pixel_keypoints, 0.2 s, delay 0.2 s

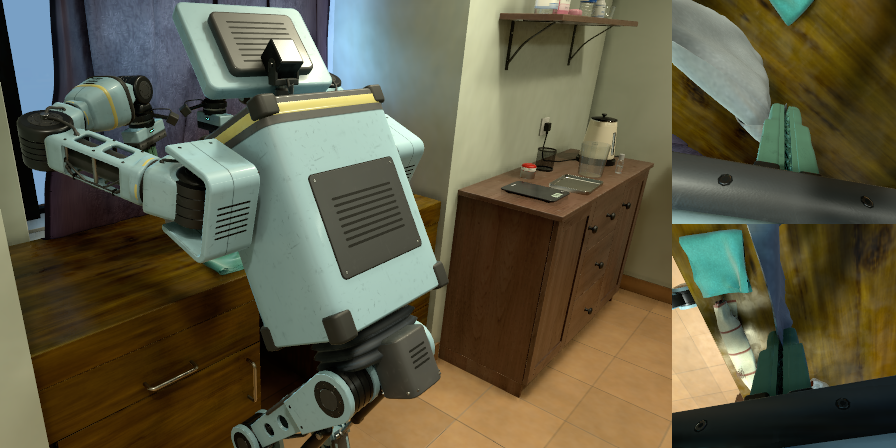R -341 -196 1497, -4 93 36, -72 -28 63, 2. L -474 -141 1366, 9 88 47, -30 47 -83, 2. Base. Camera 1399, 4 -93 -36

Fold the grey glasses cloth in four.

R380333502383396504381395500 L307353497317421498321414503 B500500500
